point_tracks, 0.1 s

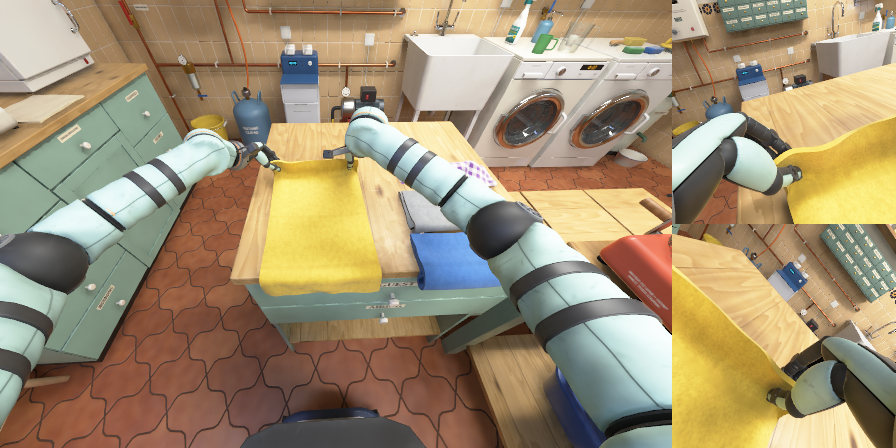R 38 -167 638, -2 53 85, -5 -85 52, 1, tips 14 34 103, 17 48 105, 4 47 104. L -164 -160 627, 56 39 73, 14 83 -55, 0, tips 13 -33 104, 18 -46 104, 3 -42 105. Base. Head -3 34. Camera 1241, 1 -64 -77
0: (352.2, 126.7, 0.536)
1: (348.7, 166.8, 0.633)
2: (348.1, 161.7, 0.644)
3: (0.014, 0.034, 0.103)
4: (0.017, 0.048, 0.105)
5: (0.004, 0.047, 0.104)
10: (238.9, 136.9, 0.539)
11: (276.3, 168.2, 0.622)
12: (276.4, 163.2, 0.633)
13: (0.013, -0.033, 0.104)
14: (0.018, -0.046, 0.104)
15: (0.003, -0.042, 0.105)
base: (0.000, 0.000, 0.000)
head: (-0.052, 0.600)

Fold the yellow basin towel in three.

0: (352.0, 126.3, 0.537)
1: (348.6, 166.4, 0.634)
2: (348.0, 161.4, 0.644)
3: (0.014, 0.048, 0.098)
4: (0.017, 0.038, 0.101)
5: (0.004, 0.044, 0.103)
10: (239.2, 136.7, 0.541)
11: (276.5, 167.9, 0.623)
12: (276.6, 163.0, 0.634)
13: (0.015, -0.048, 0.097)
14: (0.017, -0.038, 0.101)
15: (0.004, -0.036, 0.102)
head: (-0.052, 0.602)
